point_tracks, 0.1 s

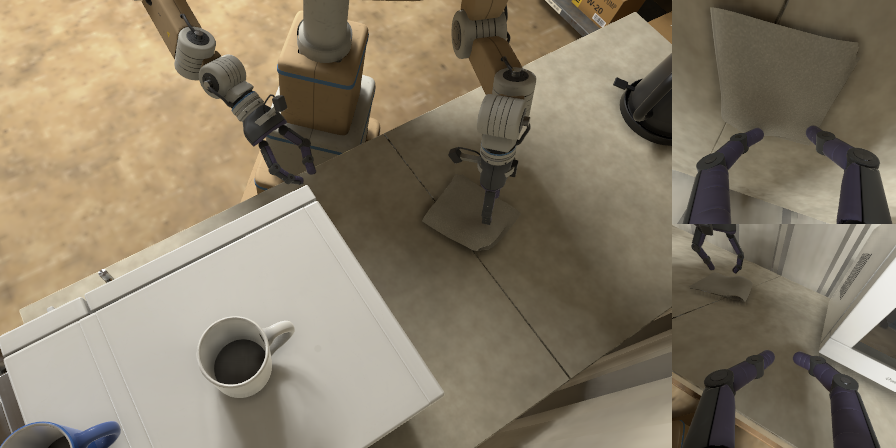R -63 -98 1017, 64 76 12, -57 57 -59, 21, tips 0 -19 146, 0 18 146. L 310 -37 1046, 16 59 79, 37 -78 51, 49, tips 0 34 146, 0 -31 146. Camera 1837, 5 -44 -90
0: (261.8, 123.6, 1.002)
1: (308.7, 166.9, 1.029)
2: (296.0, 177.6, 1.005)
3: (0.000, -0.019, 0.146)
4: (0.000, 0.018, 0.146)
10: (495.3, 163.6, 0.952)
11: (494.4, 191.7, 1.064)
12: (486.8, 218.0, 1.029)
13: (0.000, 0.034, 0.146)
14: (0.000, -0.031, 0.146)

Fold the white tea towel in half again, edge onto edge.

0: (261.8, 123.5, 1.002)
1: (308.7, 166.7, 1.029)
2: (295.9, 177.6, 1.005)
4: (0.000, 0.019, 0.146)
10: (492.6, 167.6, 0.965)
11: (491.5, 194.5, 1.078)
12: (483.9, 221.0, 1.042)
14: (0.000, -0.033, 0.147)
